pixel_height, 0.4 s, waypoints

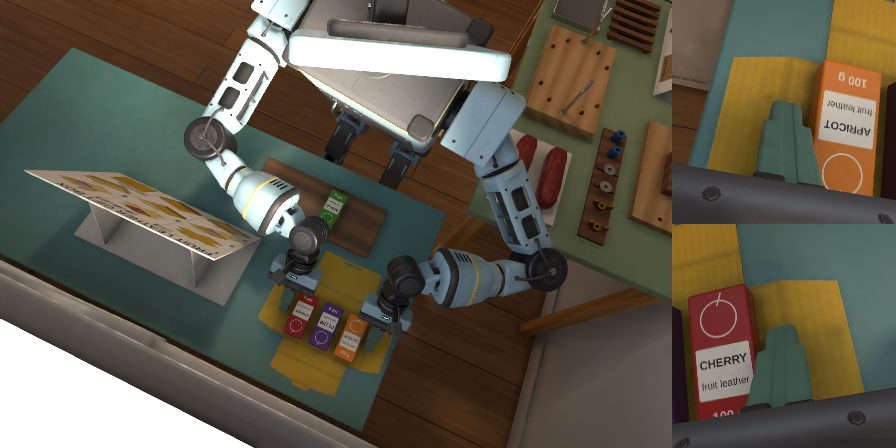R -30 1044 203, -25 76 -60, -92 1 40, 0. L 173 1043 115, -26 76 -60, -91 0 40, 0. Base. Camera 1069, 8 93 37, 100 -9 0

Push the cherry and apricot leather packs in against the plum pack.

R284306019500500500500 L368344020500500500500 B500500500
